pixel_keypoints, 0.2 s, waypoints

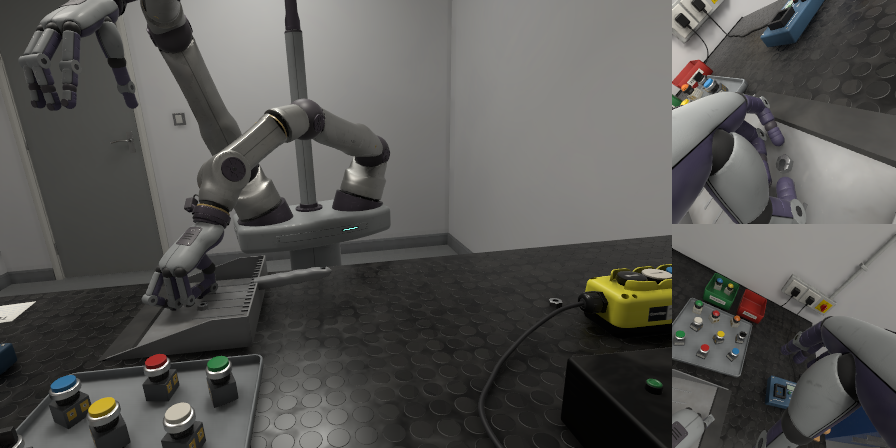R -340 -179 553, 7 96 27, -22 28 -93, 106, tips 16 -12 136, 28 115 137, 5 116 138, -18 116 134. L -256 148 678, 7 96 28, 47 -28 83, 15, tips 17 -25 114, 26 -77 114, 6 -36 98, -11 -30 88. Camera 1112, -7 -96 -28

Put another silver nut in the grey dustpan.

R243174500 L338500485358593482344605488t500498499i500503499m500501497r500501497
